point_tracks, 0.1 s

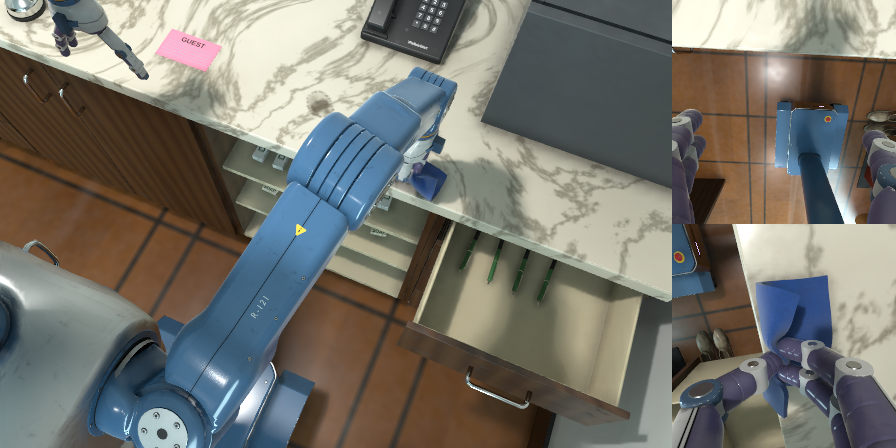R 143 -109 1064, 2 36 93, 50 -82 30, 0, tips 0 -10 144, 12 4 146, -12 2 146. L -404 -288 977, 0 40 92, 92 37 -15, 126, tips 0 75 145, 12 -74 147, -12 -74 147. Camera 1208, 0 -39 -92
0: (417.7, 133.5, 0.952)
1: (408.0, 169.7, 1.061)
2: (412.8, 161.4, 1.067)
3: (0.000, -0.010, 0.144)
4: (0.012, 0.004, 0.146)
5: (-0.012, 0.002, 0.146)
10: (73.6, 5.2, 0.867)
11: (139.0, 70.7, 0.966)
12: (67.2, 43.8, 0.989)
13: (0.000, 0.075, 0.145)
14: (0.012, -0.074, 0.147)
15: (-0.012, -0.074, 0.147)

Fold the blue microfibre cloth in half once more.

0: (421.4, 126.9, 0.961)
1: (409.8, 166.3, 1.067)
2: (414.6, 158.4, 1.074)
3: (0.000, 0.021, 0.125)
4: (0.012, -0.020, 0.132)
5: (-0.012, -0.023, 0.130)
10: (73.4, 5.3, 0.867)
11: (139.0, 70.7, 0.966)
12: (67.1, 43.8, 0.989)
